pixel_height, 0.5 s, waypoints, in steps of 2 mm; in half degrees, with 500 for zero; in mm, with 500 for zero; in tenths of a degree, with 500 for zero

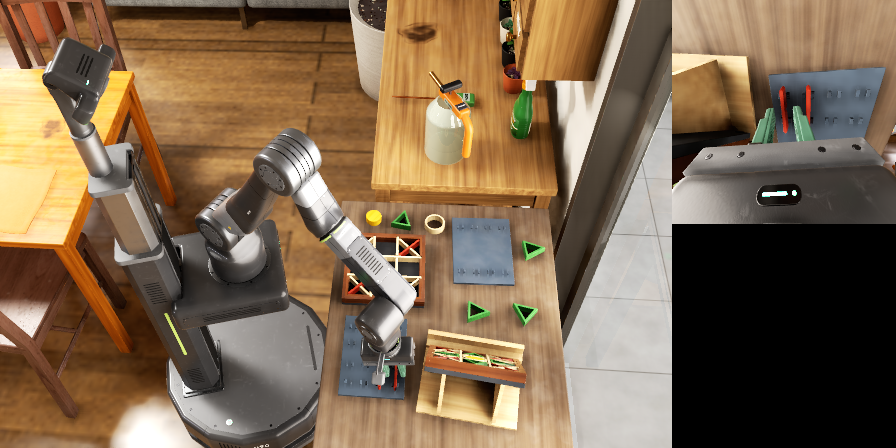R 47 1482 706, 15 99 -1, -98 16 10, 26. Base. Camera 2343, -5 79 61, 100 6 0

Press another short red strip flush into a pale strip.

R393372425500500500474 B501500500
